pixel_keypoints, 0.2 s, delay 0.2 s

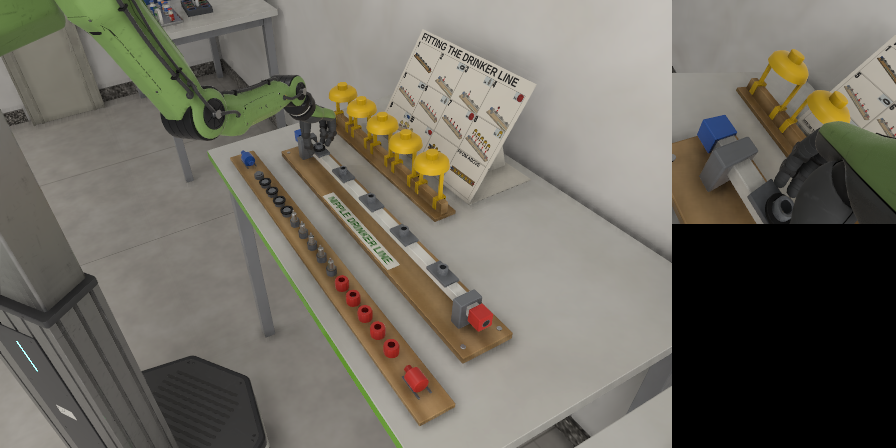R -45 -199 1354, 6 77 63, 60 -54 60, 38, tips 15 20 124, 23 74 125, 6 73 125, -10 40 66. Base. Camera 786, -7 -77 -63

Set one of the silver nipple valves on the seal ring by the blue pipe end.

R475298482473372485486360482t499500500i500500500m500500500r500500499 B500500500
